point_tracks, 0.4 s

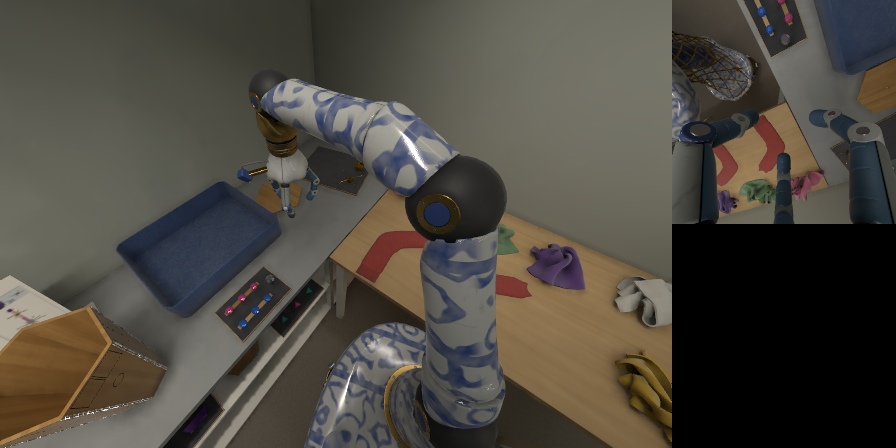R -106 -59 572, 0 62 79, 5 -79 62, 65, tips 0 -40 146, 35 21 147, -35 20 146. Base. Head 20 52. Camera 1608, 0 -62 -79
0: (285.1, 160.2, 0.478)
1: (290.3, 212.4, 0.546)
2: (295.9, 188.2, 0.599)
3: (0.000, -0.040, 0.146)
4: (0.035, 0.021, 0.147)
5: (-0.035, 0.020, 0.146)
base: (0.000, 0.000, 0.000)
head: (0.348, 0.908)

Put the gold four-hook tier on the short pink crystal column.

0: (285.4, 160.0, 0.479)
1: (290.6, 212.2, 0.547)
2: (296.1, 188.0, 0.599)
base: (0.061, -0.001, -0.043)
